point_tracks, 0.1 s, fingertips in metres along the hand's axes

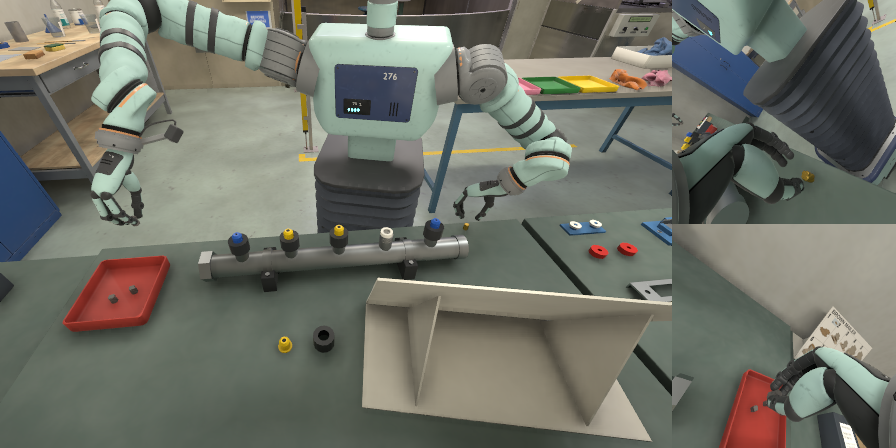R -363 -12 540, 0 76 65, -31 62 -72, 5, tips 13 29 104, 20 45 104, 5 47 105. L 337 -24 761, 0 76 65, 94 23 -26, 24, tips 12 -21 104, 20 -58 105, 6 -58 105. Base. Camera 528, 0 -76 -65
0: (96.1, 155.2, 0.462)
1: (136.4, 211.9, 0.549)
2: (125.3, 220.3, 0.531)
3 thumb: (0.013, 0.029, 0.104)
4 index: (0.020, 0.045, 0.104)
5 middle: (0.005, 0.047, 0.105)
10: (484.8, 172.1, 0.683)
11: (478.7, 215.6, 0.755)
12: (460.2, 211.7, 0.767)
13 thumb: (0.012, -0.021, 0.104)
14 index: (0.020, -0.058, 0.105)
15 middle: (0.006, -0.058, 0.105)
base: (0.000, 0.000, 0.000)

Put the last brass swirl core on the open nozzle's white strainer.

0: (67.6, 165.8, 0.468)
1: (110.3, 221.3, 0.553)
2: (100.3, 228.1, 0.539)
3 thumb: (0.013, 0.037, 0.101)
4 index: (0.019, 0.042, 0.103)
5 middle: (0.005, 0.040, 0.102)
10: (484.8, 172.2, 0.683)
11: (478.7, 215.7, 0.755)
12: (460.0, 211.7, 0.767)
15 middle: (0.006, -0.058, 0.106)
